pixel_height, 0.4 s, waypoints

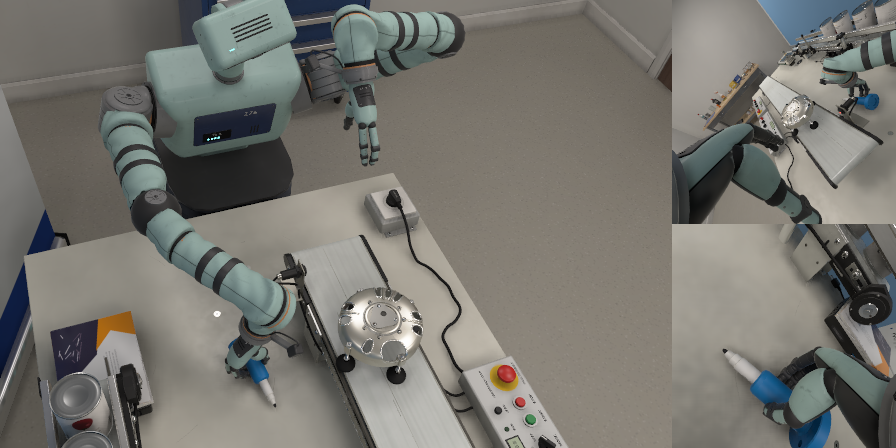R -47 1140 607, 30 93 23, -84 37 -41, 25, tips 13 20 104, 18 57 105, 3 58 105. L 119 829 913, 0 100 0, -37 0 93, 81, tips 13 10 103, 18 -89 104, 3 -90 105. Camera 1166, 7 76 65, 100 -10 0

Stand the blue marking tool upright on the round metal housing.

R258324177478481459485t502523493i499485495m500491497 L356142337
